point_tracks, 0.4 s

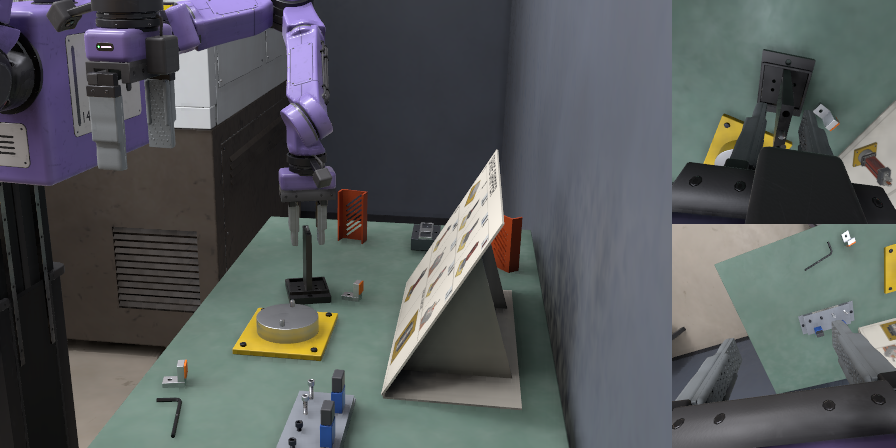R -207 -81 873, 0 95 31, 28 -30 91, 94. L -50 23 1482, 0 95 32, 99 -4 14, 36. Base. Camera 593, 0 -95 -31
0: (128.5, 28.3, 0.835)
1: (108.5, 157.7, 0.821)
2: (162.8, 134.4, 0.925)
10: (306.1, 170.5, 1.444)
11: (322.3, 235.0, 1.486)
12: (291.0, 236.5, 1.478)
base: (0.000, 0.000, 0.000)

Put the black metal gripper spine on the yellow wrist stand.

0: (128.5, 28.2, 0.835)
1: (108.5, 157.6, 0.821)
2: (162.8, 134.3, 0.925)
10: (306.1, 170.5, 1.444)
11: (312.4, 235.6, 1.483)
12: (301.2, 236.1, 1.480)
